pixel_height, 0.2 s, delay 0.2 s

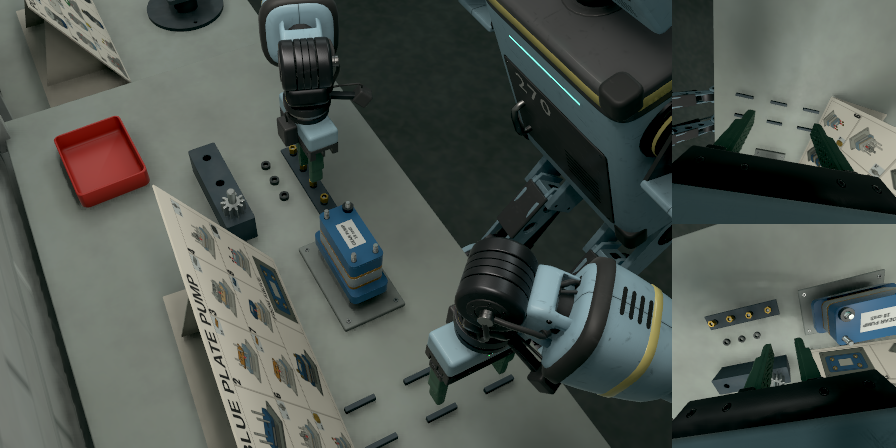R -51 842 772, 0 100 0, 45 0 -90, 30. L 152 794 378, 1 100 0, -89 0 -45, 78. Base. Camera 992, -1 79 61, 100 1 0

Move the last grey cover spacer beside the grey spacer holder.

R344186171500500500500 L468377197
